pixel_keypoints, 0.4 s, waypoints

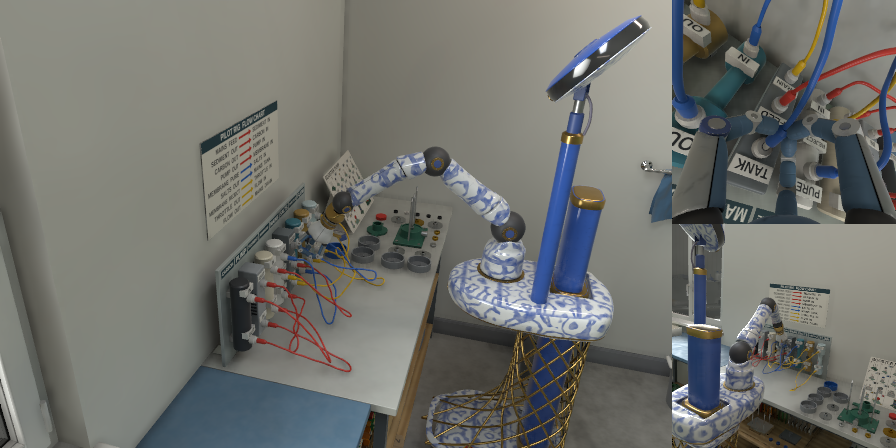R -109 102 1991, -53 69 49, -24 44 -87, 7, tips 0 -15 133, 7 7 131, -4 9 131. Base. Camera 1158, 2 -90 -43

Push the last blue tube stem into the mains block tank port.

R484503499468534501465541496t500523482i477484476m520482475 B500500500
